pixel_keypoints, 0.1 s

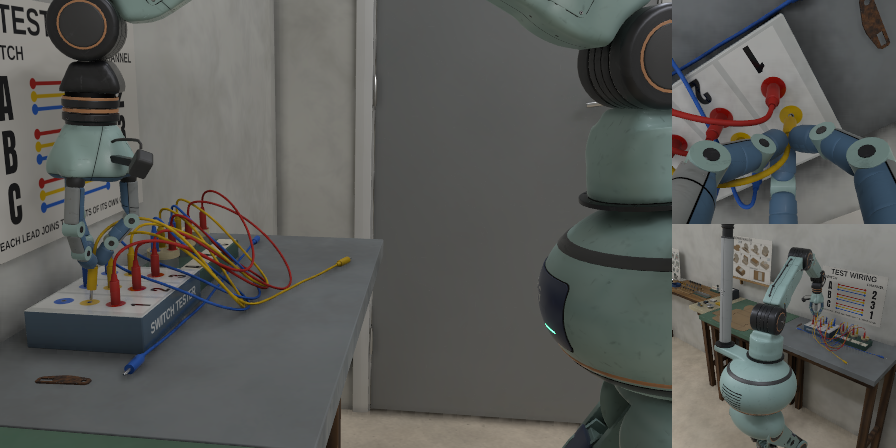R -276 34 790, -5 97 22, -93 4 -37, 0, tips 0 -6 146, 10 6 146, -5 2 145. Base. Camera 308, 0 -98 -22

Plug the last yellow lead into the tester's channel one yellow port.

R257387500t500510494i486492492m512494492 B500500500
